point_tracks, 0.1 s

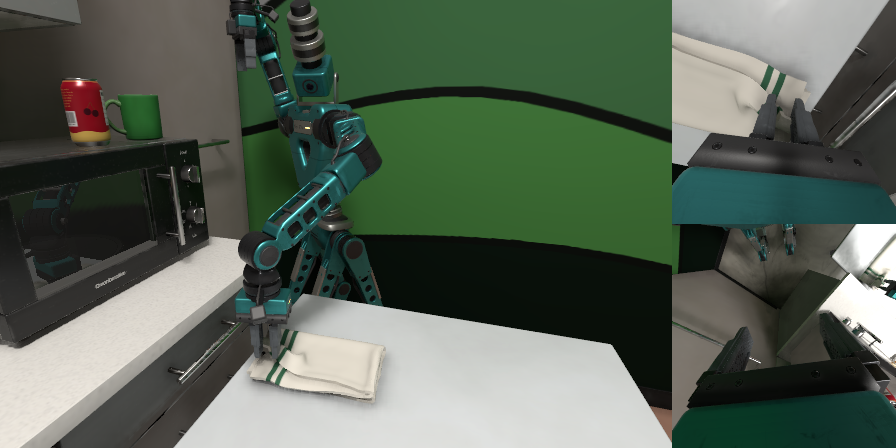R -261 -462 1074, 0 95 31, 45 28 -85, 94. L -135 245 724, 0 95 31, -100 -2 8, 24. Camera 1259, 0 -95 -31
0: (242.0, 18.2, 1.036)
1: (240.7, 66.1, 1.122)
2: (250.3, 62.7, 1.025)
10: (262.3, 293.6, 0.687)
11: (255.5, 347.4, 0.726)
12: (277.3, 348.4, 0.722)

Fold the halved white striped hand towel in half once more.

0: (241.8, 18.3, 1.036)
1: (240.6, 66.2, 1.122)
2: (250.2, 62.8, 1.025)
10: (260.8, 296.1, 0.684)
11: (254.3, 349.5, 0.724)
12: (275.8, 351.5, 0.718)
